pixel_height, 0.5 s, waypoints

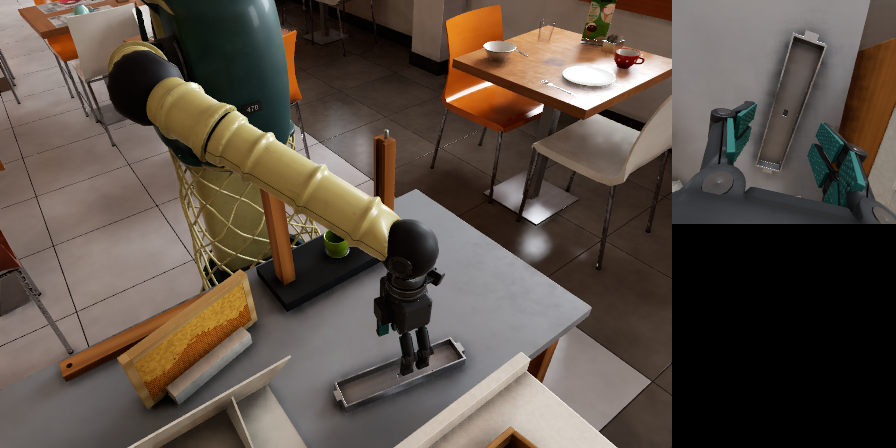R 79 715 525, -1 100 1, 38 1 -92, 78. Base. Camera 810, -3 64 77, 100 5 0

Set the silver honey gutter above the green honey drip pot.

R401353069499500500500 B500500500
